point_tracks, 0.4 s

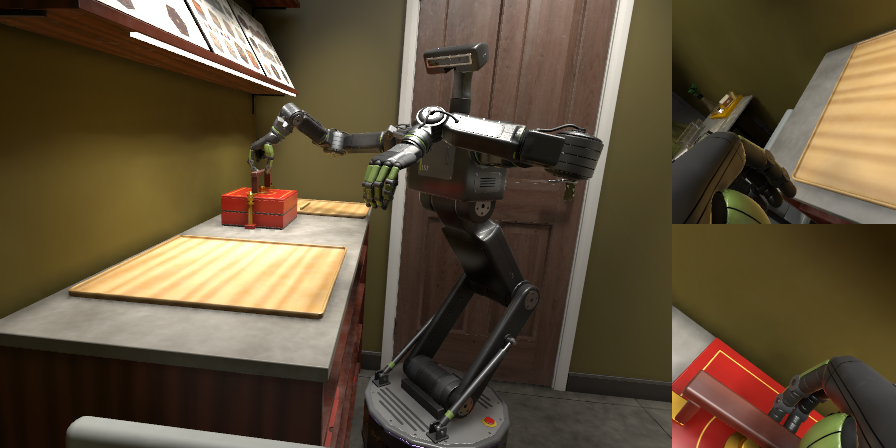R -265 -188 1504, -4 98 21, -99 -6 10, 17, tips 15 29 124, 24 61 125, 5 61 125, -10 43 56, -22 42 51. L 90 -47 914, -20 98 7, 73 10 68, 24, tips 15 -27 124, 21 -66 125, 4 -67 126, -12 -66 122, -27 -69 109. Base. Camera 1196, 4 -98 -22
0: (260.1, 135.0, 1.478)
1: (265.1, 169.9, 1.502)
2: (255.0, 169.4, 1.506)
3: (0.015, 0.029, 0.124)
4: (0.024, 0.061, 0.125)
5: (0.005, 0.061, 0.125)
6: (-0.010, 0.043, 0.056)
7: (-0.022, 0.042, 0.051)
10: (388.7, 145.9, 0.905)
11: (383.8, 202.6, 0.929)
12: (370.1, 199.9, 0.899)
13: (0.015, -0.027, 0.124)
14: (0.021, -0.066, 0.125)
15: (0.004, -0.067, 0.126)
16: (-0.012, -0.066, 0.122)
17: (-0.027, -0.069, 0.109)
base: (0.000, 0.000, 0.000)

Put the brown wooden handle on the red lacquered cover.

0: (260.1, 135.8, 1.478)
1: (263.0, 170.6, 1.503)
2: (257.0, 170.3, 1.505)
3: (0.015, 0.047, 0.118)
4: (0.023, 0.054, 0.123)
5: (0.006, 0.052, 0.121)
7: (-0.021, 0.041, 0.052)
10: (388.7, 145.8, 0.905)
11: (383.8, 202.6, 0.929)
12: (370.0, 199.9, 0.899)
15: (0.004, -0.066, 0.126)
16: (-0.012, -0.067, 0.122)
